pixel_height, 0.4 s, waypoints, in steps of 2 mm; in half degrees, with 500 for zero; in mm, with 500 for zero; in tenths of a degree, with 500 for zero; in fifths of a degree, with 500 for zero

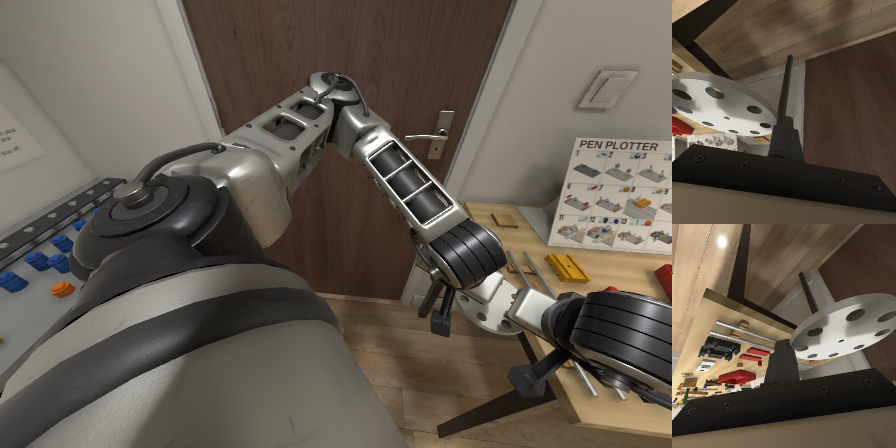R 327 368 161, 38 83 41, -73 0 68, 0. L 222 368 254, 37 83 42, -75 -1 67, 0. Base. Head 58 42. Camera 1272, 0 67 74, 100 0 0

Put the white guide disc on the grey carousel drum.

R533324452501499500501 L451277452500501499501 B489500489 E500500
